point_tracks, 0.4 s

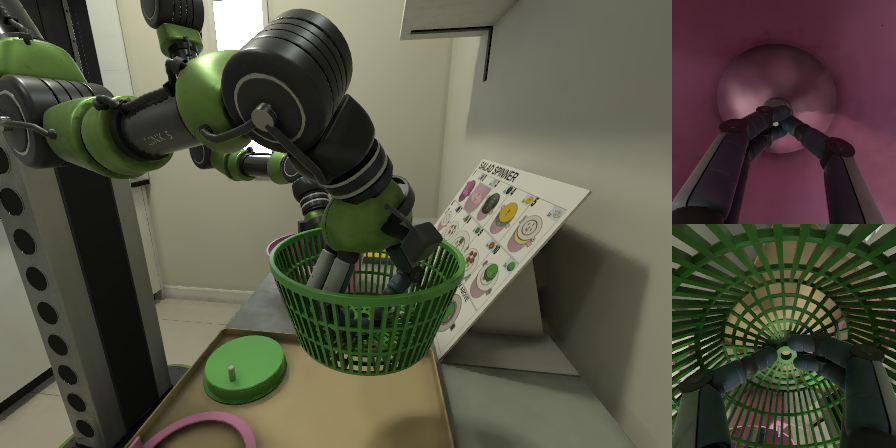R 31 103 316, 1 96 29, -86 16 -49, 12, tips 0 -15 129, 12 12 130, -12 16 131. L -35 118 641, -1 96 27, 44 25 -86, 0, tips 0 6 144, 12 -2 146, -12 -2 146. Base. Camera 336, -1 -96 -29
0: (367.8, 210.3, 0.282)
1: (377.6, 318.3, 0.324)
2: (352.4, 328.2, 0.308)
3: (0.000, -0.015, 0.129)
4: (0.012, 0.012, 0.130)
5: (-0.012, 0.016, 0.131)
10: (317.9, 224.5, 0.609)
11: (320.4, 281.6, 0.633)
12: (316.6, 277.7, 0.650)
13: (0.000, 0.006, 0.144)
14: (0.012, -0.002, 0.146)
15: (-0.012, -0.002, 0.146)
base: (0.000, 0.000, 0.000)

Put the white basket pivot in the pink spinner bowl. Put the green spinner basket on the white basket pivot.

0: (367.8, 209.9, 0.282)
1: (373.0, 319.9, 0.321)
2: (357.3, 326.0, 0.311)
3: (0.000, -0.012, 0.128)
4: (0.012, 0.009, 0.129)
5: (-0.012, 0.009, 0.127)
10: (317.7, 225.8, 0.610)
11: (320.3, 282.8, 0.633)
12: (316.5, 279.0, 0.650)
14: (0.012, -0.004, 0.145)
15: (-0.012, -0.003, 0.145)
